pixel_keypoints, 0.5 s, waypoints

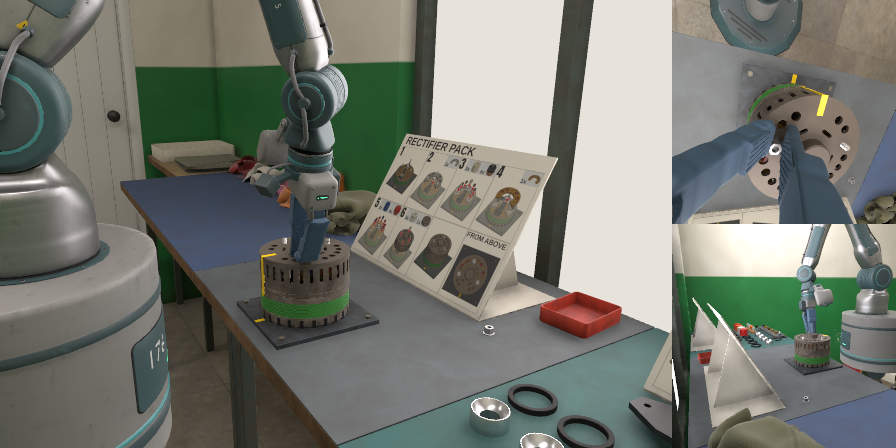R -54 42 835, -10 86 50, -37 -50 78, 12. Camera 399, 0 -96 -27

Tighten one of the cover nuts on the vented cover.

R471435500469550493460526507
